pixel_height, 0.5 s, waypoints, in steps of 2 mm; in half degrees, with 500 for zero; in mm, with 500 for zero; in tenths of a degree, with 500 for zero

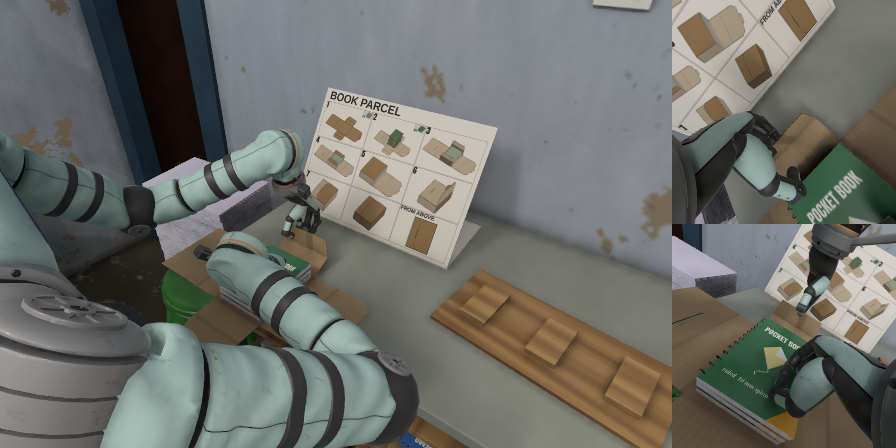R -139 580 612, -24 95 19, 60 -1 80, 0, tips 17 32 86, 17 41 87, 6 38 52. L -79 553 730, -23 92 -33, -59 -40 -70, 26, tips 13 -13 90, 13 -67 92, 5 -37 62. Base. Camera 1433, 0 58 82, 100 0 0

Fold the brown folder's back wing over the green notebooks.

R264292419499500500501t499507500i500497500m500500500 L271244447511512470499t500500500i500503500m500500500 B500500500
